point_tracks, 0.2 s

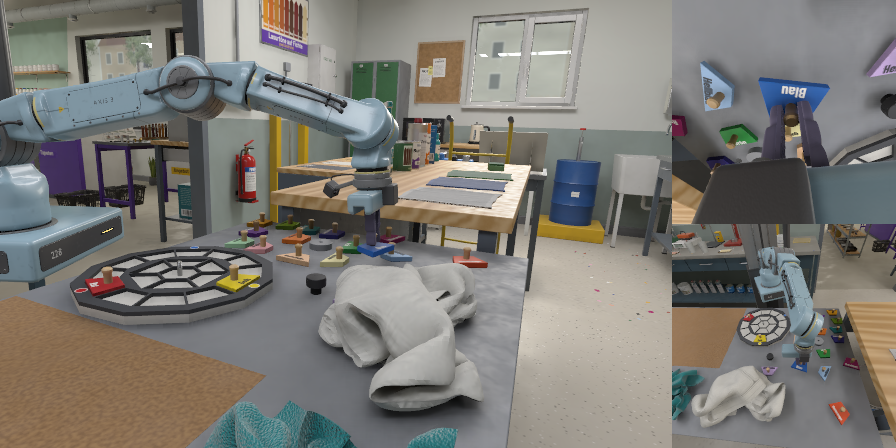R 71 22 789, 5 98 20, -38 20 -90, 14. Base. Camera 268, 3 -97 -23
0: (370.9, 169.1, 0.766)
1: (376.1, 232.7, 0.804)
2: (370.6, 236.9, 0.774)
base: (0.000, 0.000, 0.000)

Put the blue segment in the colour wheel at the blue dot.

0: (360.7, 157.5, 0.761)
1: (365.5, 222.1, 0.799)
2: (362.5, 225.5, 0.771)
